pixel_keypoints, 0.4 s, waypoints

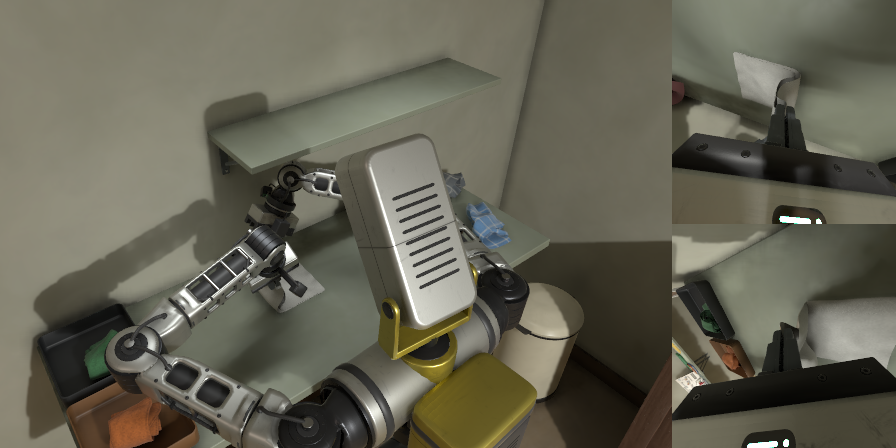R -186 75 1265, -43 87 25, 67 12 73, 2. L -137 128 1195, -3 42 91, -83 49 -26, 2. Base. Camera 917, 0 -80 -60

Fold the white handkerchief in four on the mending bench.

R414498476400567493410564495 L408585487420606493426601490 B500500500
